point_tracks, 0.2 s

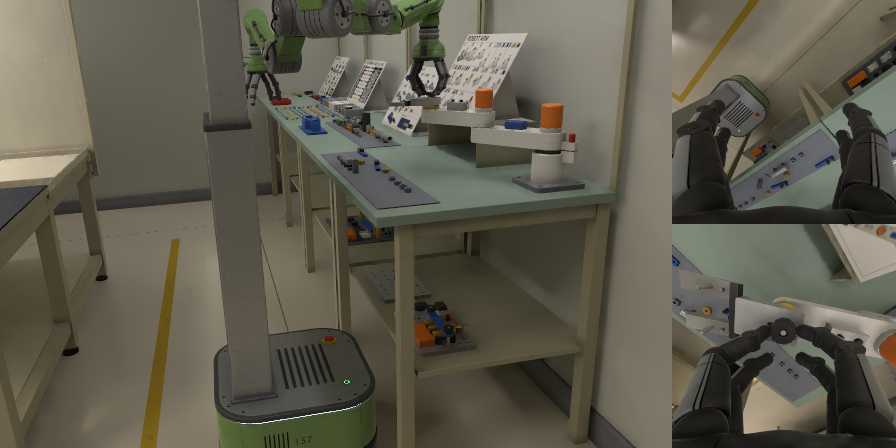R 278 -398 1777, 4 95 30, 88 11 -46, 28, tips 18 -22 147, 18 22 147, -18 22 147, -18 -22 146. L -257 -434 2064, 5 95 30, 52 -28 81, 126, tips 18 74 147, 18 -74 147, -18 -74 147, -18 74 147. Base. Camera 1196, -4 -95 -30
0: (428.0, 48.5, 1.740)
1: (420.3, 90.2, 1.788)
2: (435.5, 90.2, 1.766)
3: (0.018, -0.022, 0.147)
4: (0.018, 0.022, 0.147)
5: (-0.018, 0.022, 0.147)
6: (-0.018, -0.022, 0.146)
10: (258.2, 62.9, 2.028)
11: (273.9, 96.3, 2.123)
12: (247.8, 100.9, 2.005)
13: (0.018, 0.074, 0.147)
14: (0.018, -0.074, 0.147)
15: (-0.018, -0.074, 0.147)
16: (-0.018, 0.074, 0.147)
base: (0.000, 0.000, 0.000)

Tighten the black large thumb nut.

0: (428.2, 48.6, 1.740)
1: (423.1, 90.3, 1.784)
2: (433.1, 90.3, 1.769)
3: (0.018, -0.011, 0.143)
4: (0.018, 0.009, 0.142)
5: (-0.018, 0.009, 0.142)
6: (-0.018, -0.010, 0.142)
10: (258.3, 62.9, 2.028)
11: (274.0, 96.2, 2.123)
12: (247.9, 100.9, 2.005)
